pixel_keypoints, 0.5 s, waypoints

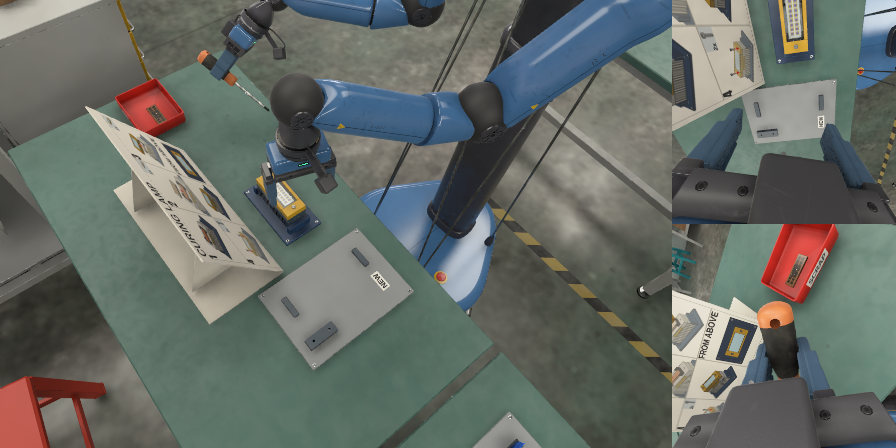R -276 -365 1152, -65 63 43, 9 -50 86, 31. L -65 -63 867, -5 48 87, 94 -28 21, 92. Base. Camera 1824, 5 -48 -88

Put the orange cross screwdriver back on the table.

R397211533380270572392263557 L462384500 B500500500
